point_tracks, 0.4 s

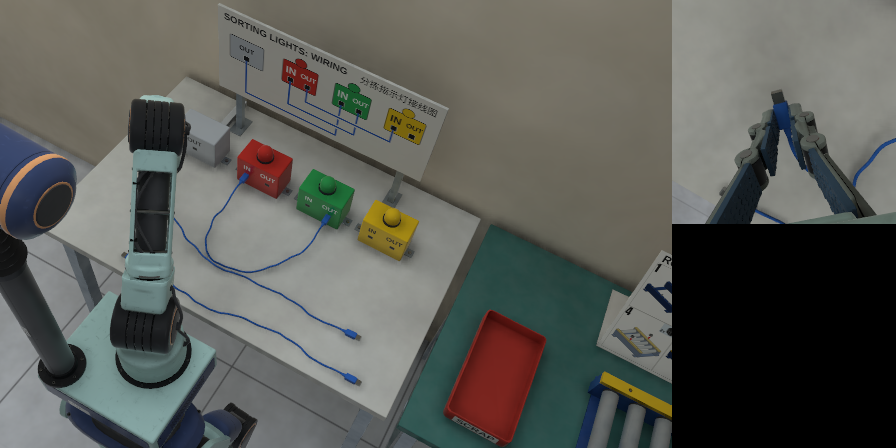R -449 -86 1675, -17 47 86, 91 -26 33, 14. Base. Camera 1468, 13 -56 -82
0: (157.4, 163.8, 1.572)
1: (153.6, 191.2, 1.670)
2: (166.7, 187.9, 1.681)
base: (0.000, 0.000, 0.000)

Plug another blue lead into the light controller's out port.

0: (160.6, 154.4, 1.588)
1: (161.0, 180.1, 1.691)
2: (168.9, 179.9, 1.695)
